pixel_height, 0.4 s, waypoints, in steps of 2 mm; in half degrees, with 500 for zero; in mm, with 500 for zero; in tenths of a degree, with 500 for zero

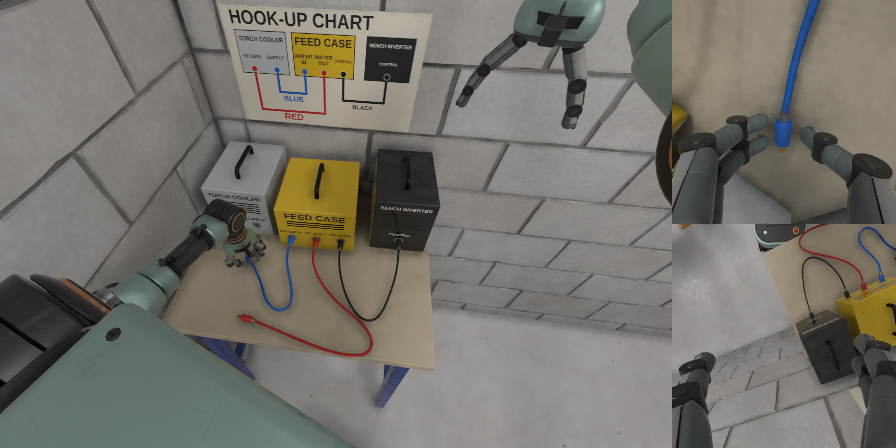R 268 232 425, 0 100 -1, -88 0 47, 126, tips 0 -75 146, 12 74 147, -12 74 147. L -259 754 500, -2 99 16, -79 8 -61, 28, tips 0 23 145, 12 -22 146, -12 -22 147. Base. Camera 1603, 0 77 64, 100 0 0

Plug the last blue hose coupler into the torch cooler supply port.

R515105686 L249259418500500500501t500500500i500501500m500499500 B500500500
